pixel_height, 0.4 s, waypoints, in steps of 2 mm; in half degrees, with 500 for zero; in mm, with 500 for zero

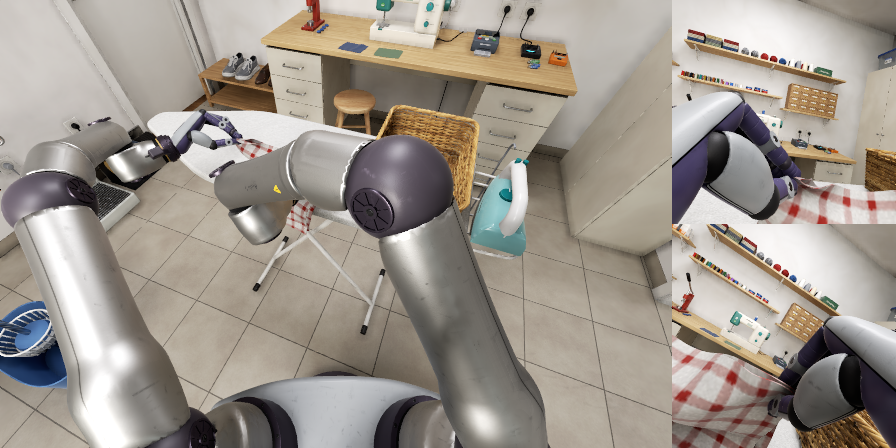R -62 442 515, 20 73 65, 34 -68 65, 0, tips 16 42 137, 23 56 138, 6 54 138, -12 53 134. L -261 432 622, 89 41 17, -10 57 -82, 0, tips 13 -39 135, 22 -49 136, 6 -52 138, -12 -52 134. Camera 1436, 0 79 61, 100 0 0

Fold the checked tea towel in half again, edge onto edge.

R305175490511502492501t506543477i498473486m500488493r500500500 L231144495515508503500t508465483i498520489m500512493r500500500
